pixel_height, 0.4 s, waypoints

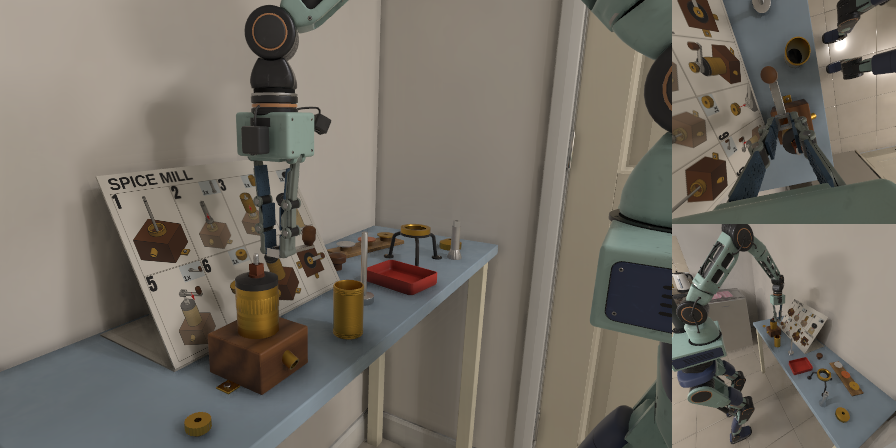R -84 182 656, 0 100 0, 83 0 -55, 23. Base. Camera 357, 0 23 97, 100 -1 0

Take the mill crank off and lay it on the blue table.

R292279098500499500491 B500500500
